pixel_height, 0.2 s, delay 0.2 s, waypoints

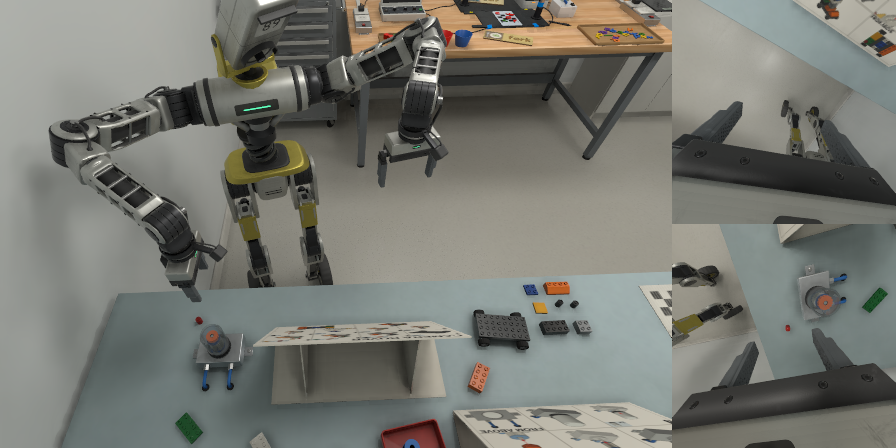R -323 741 439, 0 100 0, 5 0 -100, 76. L 159 614 648, 0 100 0, -96 0 -28, 110. Base. Camera 958, -1 77 63, 100 1 0

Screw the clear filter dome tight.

done
